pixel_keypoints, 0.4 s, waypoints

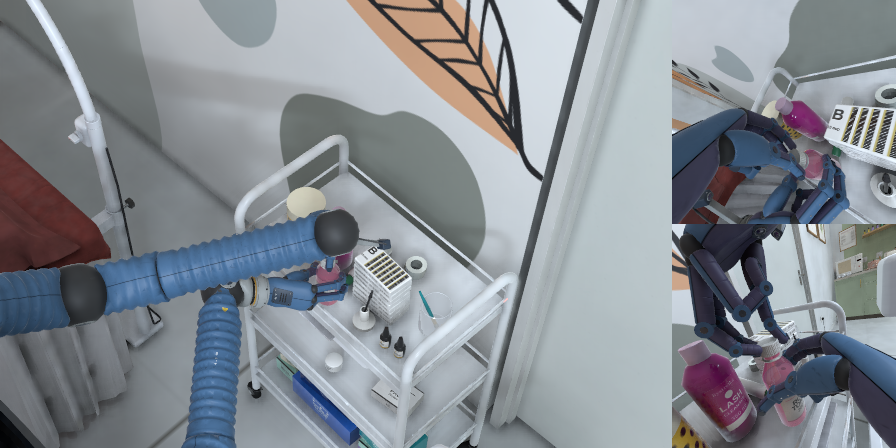R -21 102 2227, 56 -26 79, 81 38 -45, 53, tips 15 8 145, 24 76 142, 7 77 143, -9 36 58. L -16 67 2162, -6 61 79, 17 78 -60, 24, tips 15 -23 145, 24 -63 142, 6 -62 142, -9 -36 58. Camera 2623, 1 -61 -79

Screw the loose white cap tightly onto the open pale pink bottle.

R455598500478563498500580501t500513501i499490498m500490497r500500500 L489493500485555503493541498t501484500i499509497m500507498r500500500
